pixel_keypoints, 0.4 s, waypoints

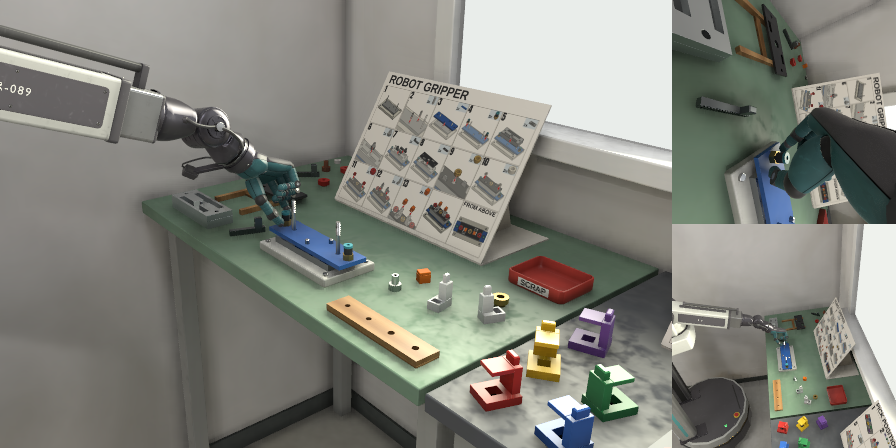R -96 -16 1294, 45 89 13, 42 -33 84, 9, tips 15 27 122, 15 67 123, 6 35 81, -9 31 75, -18 31 66. Base. Camera 529, 0 -93 -38

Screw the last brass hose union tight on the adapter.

R414408485447494497450483503t500500500i500501500m500501506r500500502l500502505 B500500500
